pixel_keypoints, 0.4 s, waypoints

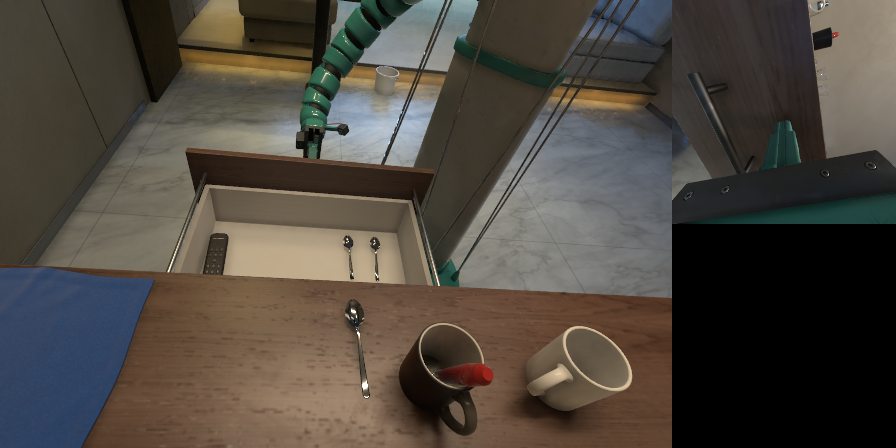R -62 -142 858, 1 85 -53, 13 -53 -84, 0. Camera 704, 12 -67 -73

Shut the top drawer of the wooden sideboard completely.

R476371489475428491475417484
